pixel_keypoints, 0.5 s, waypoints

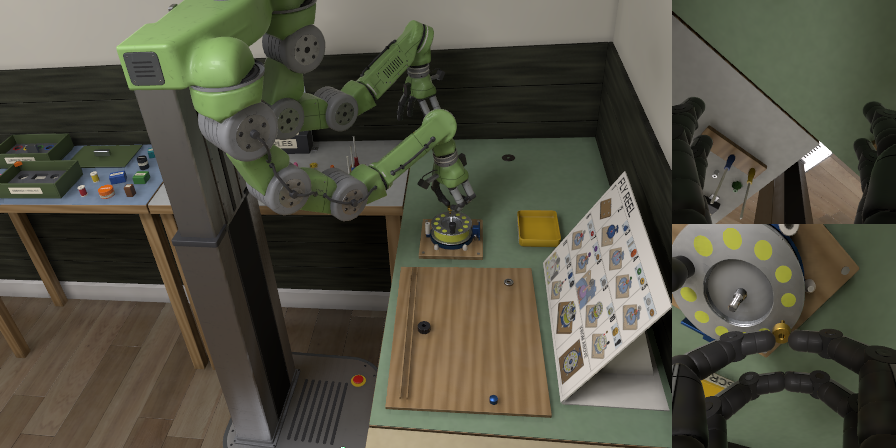R 315 -52 1671, 28 71 64, -51 -45 73, 9, tips 19 -14 131, 18 11 131, -18 6 129, -18 -6 129. L 245 -293 1846, 12 81 58, 54 44 -72, 126, tips 18 74 147, 18 -74 147, -18 -74 147, -18 74 147. Base. Camera 1041, -12 -81 -58

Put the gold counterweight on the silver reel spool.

R611423506621477507616472503t500508496i500488494m500492495r500508495 L581290500 B500500500
